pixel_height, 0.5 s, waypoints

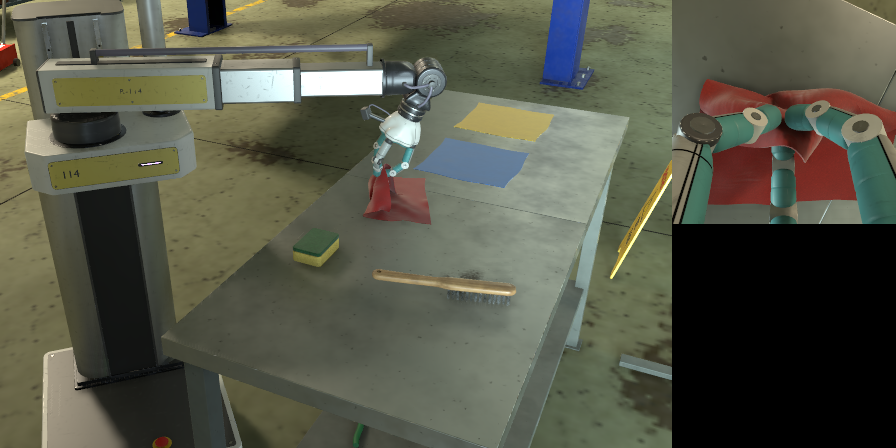R 101 713 1549, -40 92 3, 51 20 84, 5, tips 0 -11 145, 9 4 144, -9 5 144. Camera 792, 0 48 88, 100 0 0

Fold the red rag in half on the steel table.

R379178057500500500495t500501499i499500500m503499499
